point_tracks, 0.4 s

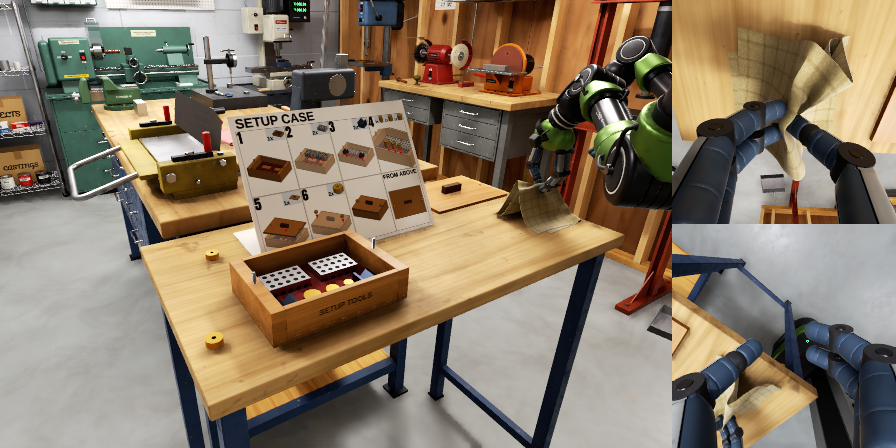R 636 -191 1135, 0 91 41, 98 9 -19, 36, tips 0 -27 145, 12 26 146, -12 26 146. L 484 -91 1025, 0 91 41, -51 -36 79, 0, tips 0 8 146, 12 -6 147, -12 -6 147. Base. Camera 427, 0 -91 -41
0: (593.1, 101.1, 1.086)
1: (569.9, 148.2, 1.140)
2: (593.6, 149.4, 1.129)
3: (0.000, -0.027, 0.145)
4: (0.012, 0.026, 0.146)
5: (-0.012, 0.026, 0.146)
10: (553.2, 132.4, 0.976)
11: (538.9, 182.5, 1.033)
12: (546.5, 185.0, 1.017)
13: (0.000, 0.008, 0.146)
14: (0.012, -0.006, 0.147)
15: (-0.012, -0.006, 0.147)
base: (0.000, 0.000, 0.000)

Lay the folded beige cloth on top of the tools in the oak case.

0: (593.0, 101.1, 1.086)
1: (569.8, 148.2, 1.141)
2: (593.5, 149.5, 1.130)
3: (0.000, -0.028, 0.145)
4: (0.012, 0.027, 0.146)
5: (-0.012, 0.026, 0.147)
10: (559.4, 103.3, 0.950)
11: (544.5, 156.4, 1.007)
12: (552.3, 158.5, 0.991)
13: (0.000, -0.002, 0.142)
14: (0.012, 0.001, 0.143)
15: (-0.012, 0.002, 0.144)
